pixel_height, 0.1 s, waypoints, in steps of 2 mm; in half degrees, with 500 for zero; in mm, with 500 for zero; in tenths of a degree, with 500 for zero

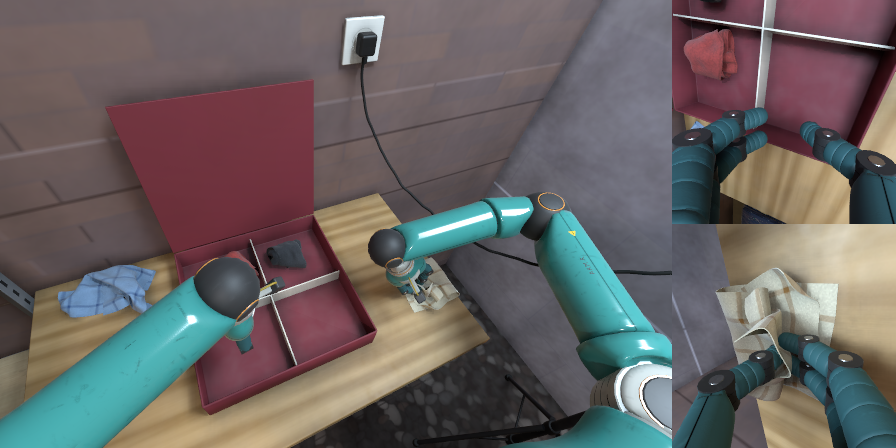R 254 675 411, 51 84 20, -78 55 -30, 0, tips 0 -6 146, 12 3 147, -12 5 148. L -133 555 246, -16 95 27, 50 31 -81, 28, tips 0 23 145, 12 -22 147, -12 -22 147. Base. Camera 1447, 6 75 65, 100 -8 0

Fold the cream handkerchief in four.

R418281387500500500501t500499498i500503498m500502497 L233320445499501499501t500500500i500500500m500500500 B500500500
